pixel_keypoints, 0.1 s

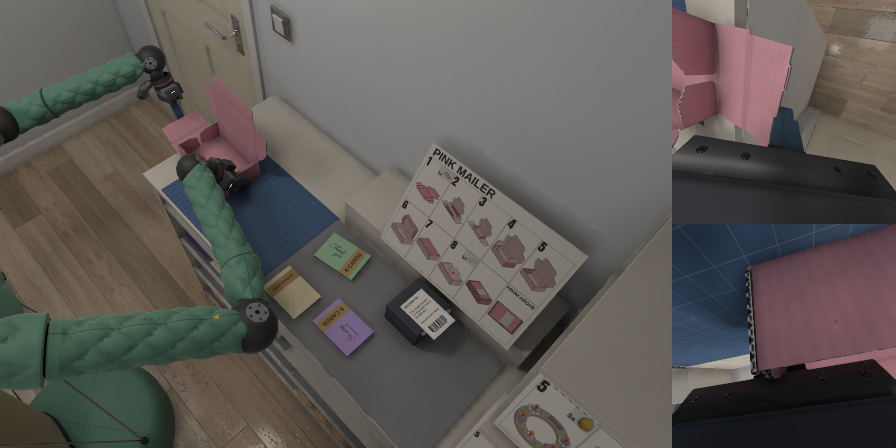R -281 -137 1570, 51 5 86, -65 -63 42, 9. L -520 -353 1727, 28 77 57, -59 -32 74, 0. Base. Camera 1253, 0 -56 -83

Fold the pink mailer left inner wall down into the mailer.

R380427505410436505406429502 L329290495346339490348340489 B500500500
